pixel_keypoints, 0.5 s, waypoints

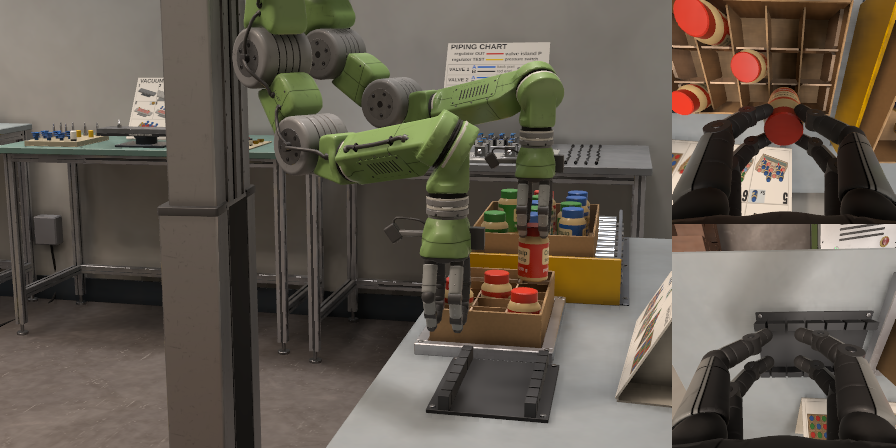R 159 135 1485, 2 98 18, 26 -18 95, 24, tips 19 -20 146, 18 20 146, -18 20 146, -18 -20 147. L 358 8 1867, 1 98 19, 27 -18 94, 22, tips 19 18 146, 18 -20 146, -18 -19 146, -18 19 146. Base. Camera 474, -1 -98 -19

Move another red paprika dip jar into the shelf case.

R609517500607645499611632501t500500500i500500500m500500500r500500499 L697433504697528500695532507t499479490i501534482m501533483r501466481 B500500500
